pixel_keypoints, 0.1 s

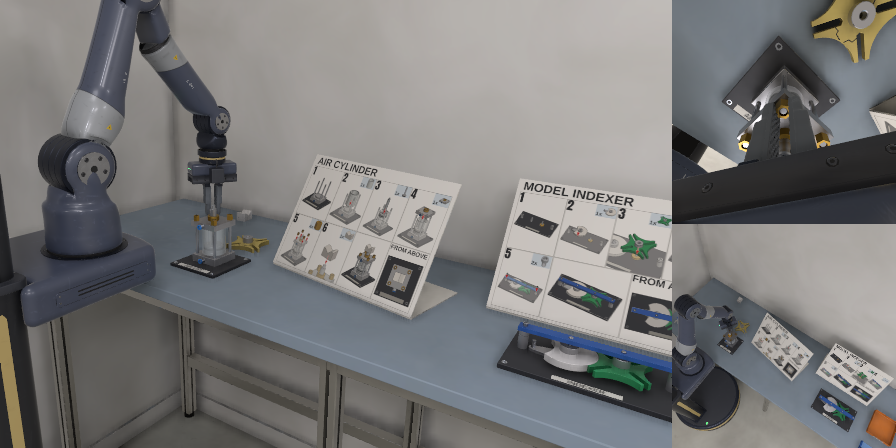R -309 -36 1403, -5 96 29, 87 -10 49, 12. Base. Camera 523, 5 -95 -30

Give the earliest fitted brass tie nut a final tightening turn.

R376407501370478499385476503 B500500500
